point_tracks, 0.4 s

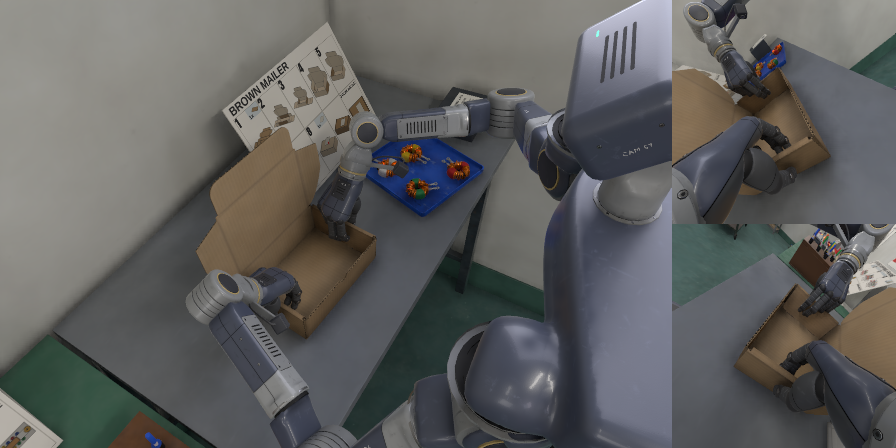R 23 18 1151, 7 62 78, -58 66 -47, 3, tips 17 39 124, 24 57 124, 9 57 123, -10 44 55, -23 41 51. L -103 171 1024, 8 62 78, -53 69 -49, 22, tips 15 -29 124, 24 -66 126, 7 -67 126, -10 -40 63, -22 -39 59. Base. Camera 922, -6 -66 -75
0: (341.8, 195.3, 1.057)
1: (348.2, 227.4, 1.156)
2: (342.2, 234.4, 1.145)
3: (0.017, 0.039, 0.124)
4: (0.024, 0.057, 0.124)
5: (0.009, 0.057, 0.123)
6: (-0.010, 0.044, 0.055)
7: (-0.023, 0.041, 0.051)
10: (273.2, 276.7, 0.930)
11: (277.1, 317.3, 1.014)
12: (289.6, 300.9, 1.035)
13: (0.015, -0.029, 0.124)
14: (0.024, -0.066, 0.126)
15: (0.007, -0.067, 0.126)
16: (-0.010, -0.040, 0.063)
17: (-0.022, -0.039, 0.059)
base: (0.000, 0.000, 0.000)

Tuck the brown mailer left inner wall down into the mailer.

0: (341.7, 196.8, 1.061)
1: (348.3, 229.4, 1.158)
2: (343.2, 235.4, 1.149)
3: (0.023, 0.075, 0.104)
4: (0.021, 0.045, 0.119)
5: (0.004, 0.040, 0.113)
6: (-0.011, 0.043, 0.056)
7: (-0.022, 0.041, 0.051)
10: (271.6, 278.8, 0.933)
11: (279.4, 315.3, 1.021)
12: (285.4, 307.3, 1.031)
13: (0.020, -0.068, 0.105)
14: (0.021, -0.044, 0.117)
15: (0.005, -0.047, 0.116)
16: (-0.010, -0.041, 0.060)
17: (-0.020, -0.039, 0.056)
